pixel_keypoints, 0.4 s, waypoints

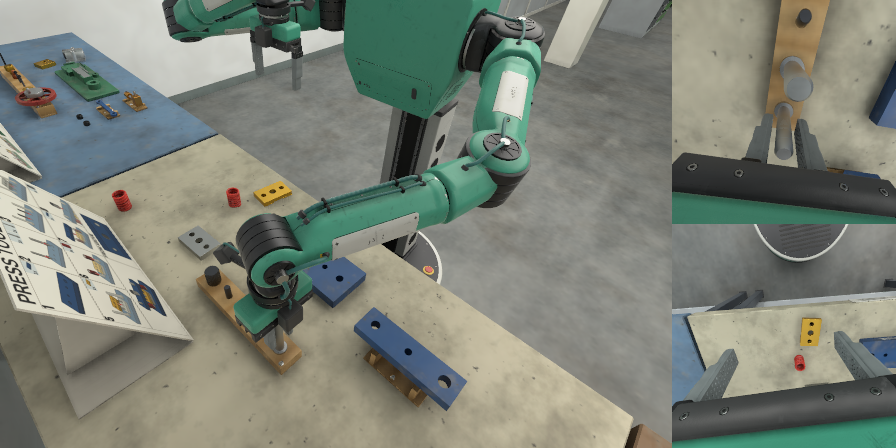R -137 -347 864, -5 71 70, 79 46 -41, 110. L -95 181 607, -5 71 70, 69 -48 55, 26. Camera 631, 6 -71 -70

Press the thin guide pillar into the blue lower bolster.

R438195500422267500462292500 L438599503446657491437668515
